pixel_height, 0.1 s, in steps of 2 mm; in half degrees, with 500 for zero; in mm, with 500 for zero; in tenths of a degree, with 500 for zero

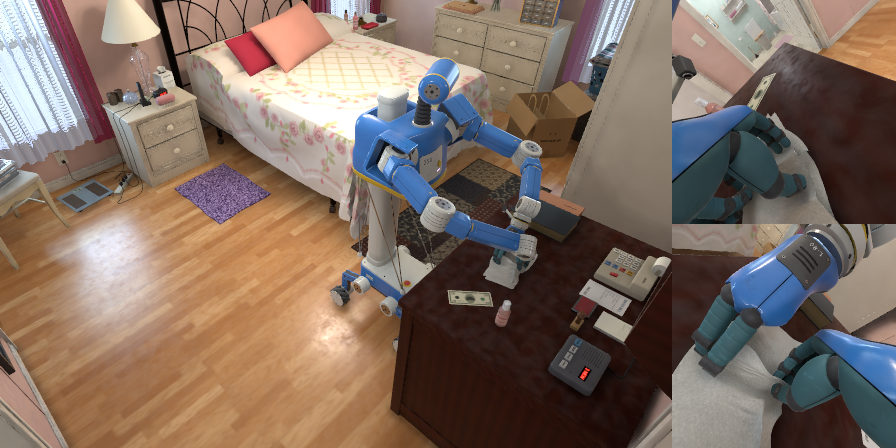R 688 1271 1193, 0 100 0, 68 0 74, 0, tips 14 41 122, 21 55 123, 4 57 124. L 630 1275 1257, 0 100 -1, 67 0 74, 44, tips 15 -19 124, 21 -77 126, 4 -78 125. Base. Camera 2121, -1 66 76, 100 2 0

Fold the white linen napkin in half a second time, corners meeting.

R520264431502501503499t502508497i499495499m500498499 L500254426500500500517t500511500i500492500m500494500 B500500500
